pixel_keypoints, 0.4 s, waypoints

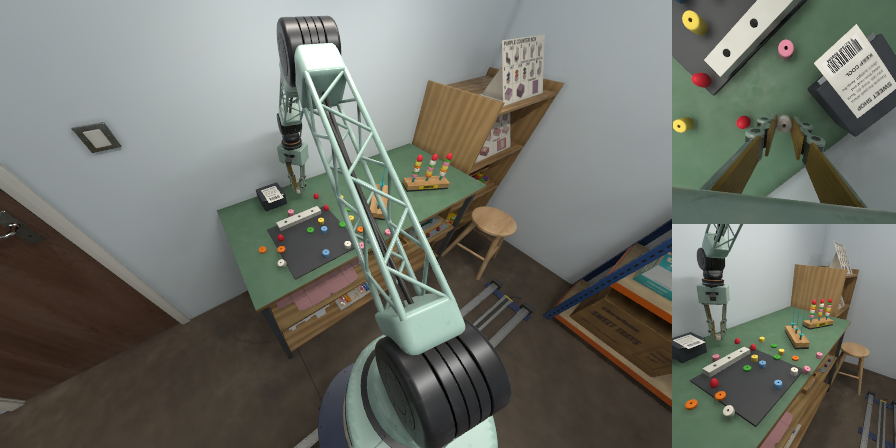R -198 -191 1184, 0 69 72, -95 -22 21, 29. Camera 785, 0 -69 -72

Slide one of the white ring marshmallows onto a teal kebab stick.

R465398462471431465465429463
